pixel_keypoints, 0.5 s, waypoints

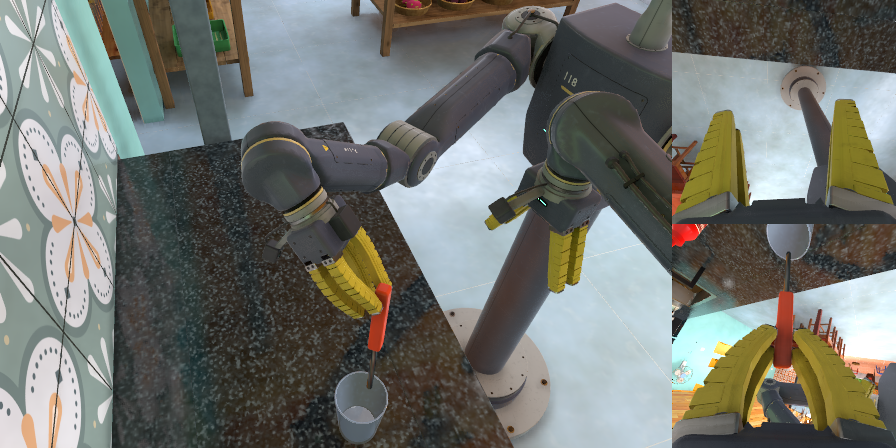R 53 110 662, 55 79 27, 38 -52 76, 19. L 301 46 733, -1 67 74, -47 -66 59, 110. Camera 904, 1 -67 -74

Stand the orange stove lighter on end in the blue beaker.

R486591597524685607528671584 L716462500
